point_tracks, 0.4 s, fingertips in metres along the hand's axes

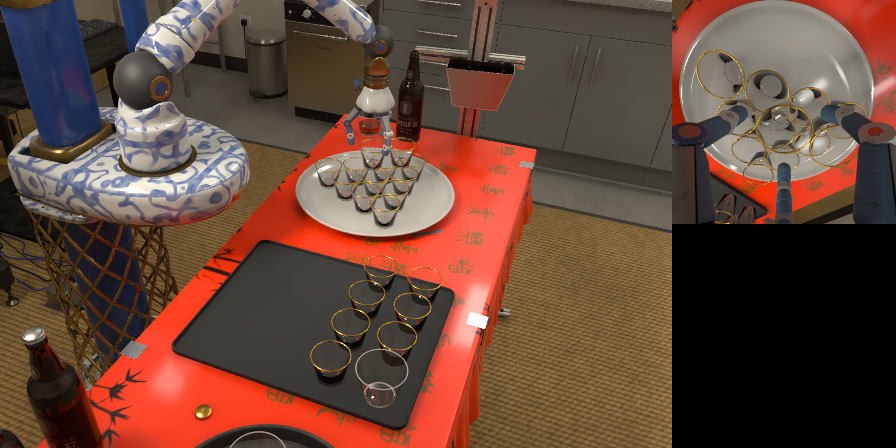R 94 -210 1536, -1 81 58, 100 3 -2, 93, tips 0 -54 147, 47 27 146, -48 28 147. Base. Camera 865, 1 -81 -58
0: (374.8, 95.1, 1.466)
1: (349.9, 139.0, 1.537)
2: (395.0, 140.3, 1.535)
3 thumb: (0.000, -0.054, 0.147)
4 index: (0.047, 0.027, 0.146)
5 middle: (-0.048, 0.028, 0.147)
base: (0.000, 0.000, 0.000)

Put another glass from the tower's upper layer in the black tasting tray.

0: (374.5, 102.0, 1.477)
1: (356.7, 145.6, 1.547)
2: (387.8, 146.3, 1.546)
3 thumb: (0.000, -0.038, 0.147)
4 index: (0.030, 0.017, 0.147)
5 middle: (-0.031, 0.018, 0.147)
